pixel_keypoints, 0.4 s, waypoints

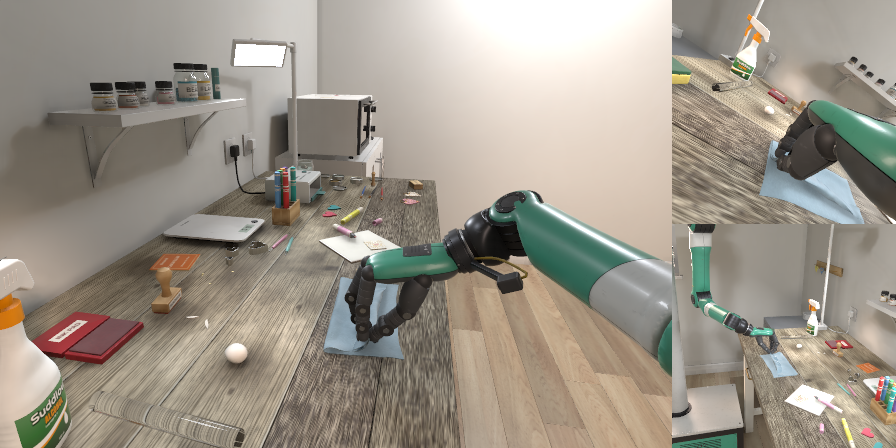R 51 159 646, -35 86 37, -92 -39 4, 0, tips 20 48 153, 30 64 155, 6 63 153. Camera 401, 1 -94 -33

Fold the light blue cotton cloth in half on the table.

R564557500546663499518645501t501486501i500518500m500518501
